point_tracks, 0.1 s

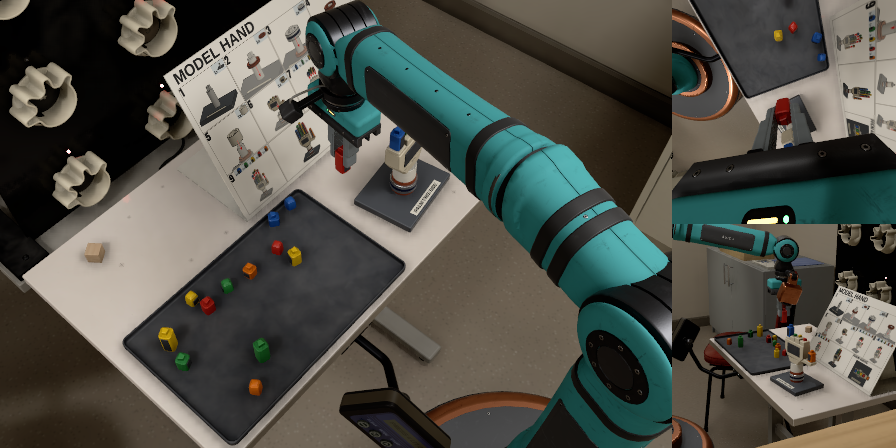R 11 -109 1154, 0 59 81, -66 -60 45, 19. Camera 1089, -1 -58 -81
0: (342.7, 96.1, 1.057)
1: (350.8, 159.6, 1.145)
2: (334.0, 145.5, 1.163)

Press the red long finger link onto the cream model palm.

0: (373.6, 61.2, 1.062)
1: (378.8, 124.8, 1.152)
2: (364.1, 114.8, 1.165)
